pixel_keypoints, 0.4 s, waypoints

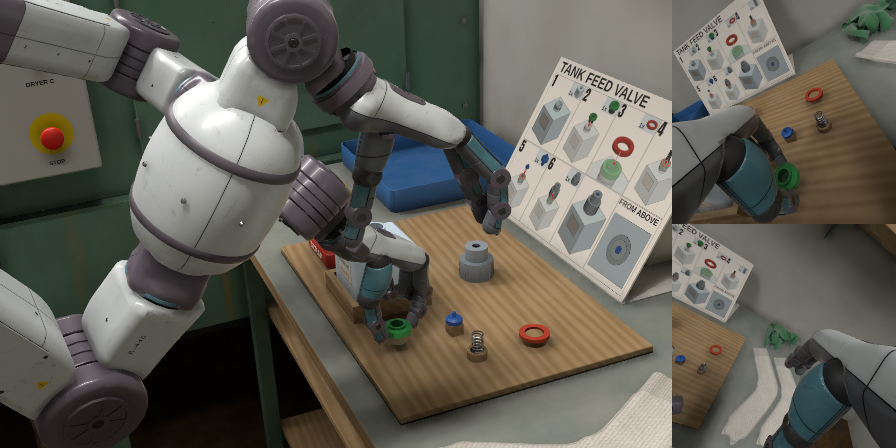R 87 -2 946, 8 90 42, 98 -15 13, 119, tips 21 -13 152, 30 130 154, 6 130 155. L 86 139 1284, 7 90 42, -80 30 -51, 20, tips 22 -29 153, 22 -85 155, 9 -54 83. Base. Camera 732, -7 -90 -43

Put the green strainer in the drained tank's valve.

R578331500518510500646481500 L551456487547578491562570484t501491499i501510498m500499497 B500500500
